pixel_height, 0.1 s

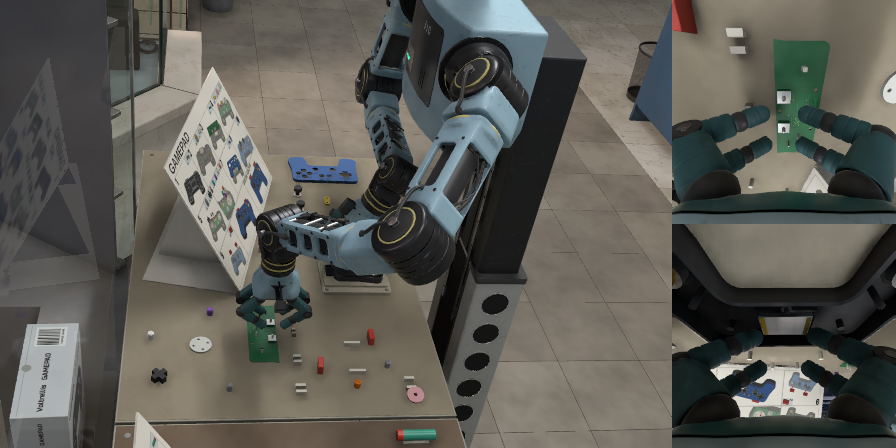R 120 1044 1354, -50 86 -7, 14 0 -99, 39, tips 19 -26 111, 19 29 113, -19 25 110, -19 -25 110. L 11 1045 1124, 0 100 0, -99 0 -13, 23, tips 19 20 110, 19 -20 110, -19 -20 110, -19 20 110. Base. Camera 1069, 7 58 81, 99 -12 0

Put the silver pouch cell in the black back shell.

R331246036500498500499t500500500i500499498m500500499r500500500 L271323023500500500499t500500500i500500500m500500500r500500500 B500500500
